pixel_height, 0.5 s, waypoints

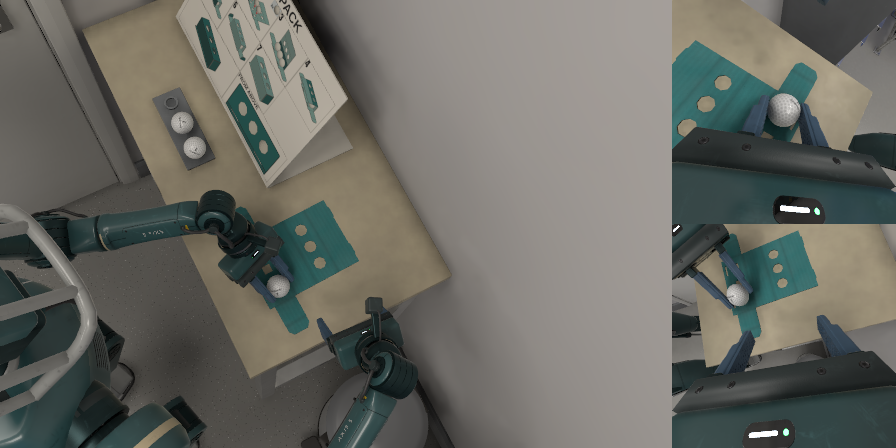R 136 1391 255, -26 77 58, 92 1 40, 88. L 12 1452 319, 52 73 -44, -64 -1 -77, 41. Base. Camera 1478, 8 95 29, 100 -8 0

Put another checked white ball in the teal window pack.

R347314087 L277284027500501500513 B500500500
